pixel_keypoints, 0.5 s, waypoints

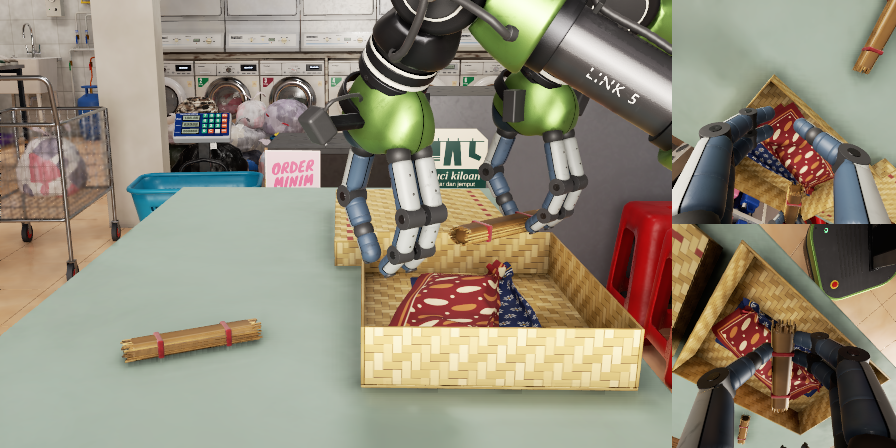R 202 -10 771, 1 97 26, 68 18 -71, 17, tips 0 -19 145, 12 17 145, -12 14 146. L 42 23 626, 1 97 25, -57 -20 79, 21, tips 0 19 145, 12 -18 147, -12 -19 147. Base. Camera 1088, -1 -97 -25

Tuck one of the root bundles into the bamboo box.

R675333539663493532675500542t500513496i500490496m500485493 L549328500534531497561545503t500500500i500501500m500501500 B500500500
